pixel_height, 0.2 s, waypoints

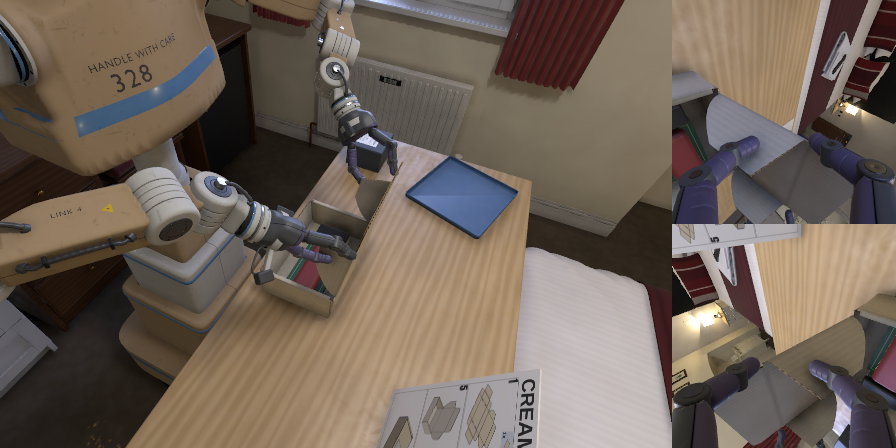R 37 515 399, 81 58 9, -56 73 39, 48, tips 0 -32 146, 0 33 146. L 134 520 628, 50 58 -64, 67 -73 -14, 48, tips 0 33 146, 0 -32 146. Base. Camera 736, 5 73 68, 100 -7 0

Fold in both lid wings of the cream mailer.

R337263208543492512501t500498500i500500500 L382179205477508540498t500500500i500501500 B500500500
